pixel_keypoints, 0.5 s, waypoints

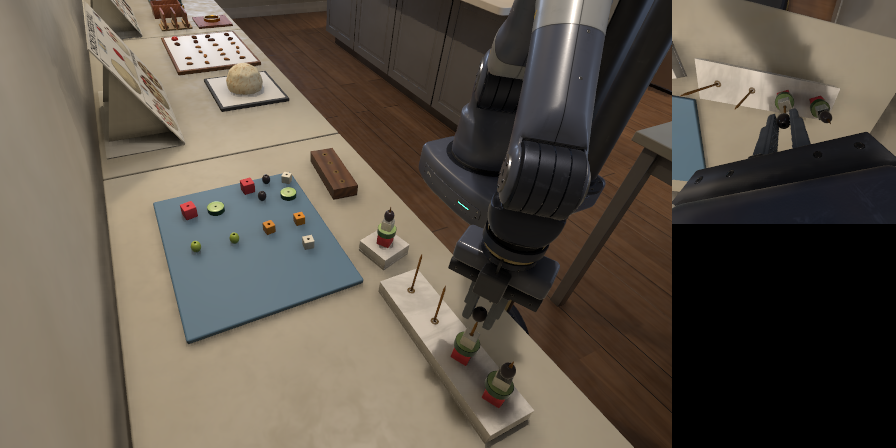R 196 123 563, -5 75 66, 81 42 -42, 18. Base. Camera 590, 5 -75 -66

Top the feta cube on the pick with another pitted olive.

R668545506629627503652646507
